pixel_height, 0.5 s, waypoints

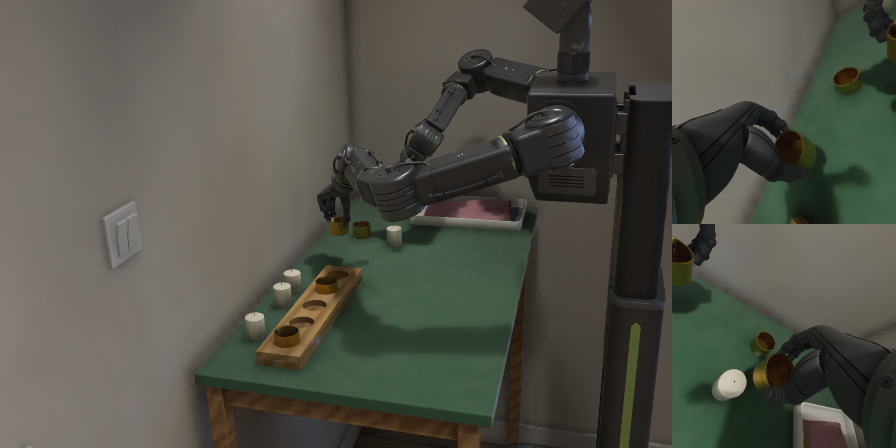R 120 639 1883, 0 100 0, -79 0 61, 43, tips 12 10 105, 21 66 106, 5 66 105, -8 36 47, -19 35 42. L -26 639 1751, 0 100 0, 60 0 -80, 43, tips 13 -8 105, 20 -63 106, 5 -63 105, -9 -35 47, -18 -35 43. Base. Camera 749, -2 35 94, 100 5 0

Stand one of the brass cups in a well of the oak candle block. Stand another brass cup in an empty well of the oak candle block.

R361220111499449500485t502517497i499492499m500491498r500500500l500500500 L317252111500466499486t501484498i499508499m500508498r500500500l500500500 B500500500
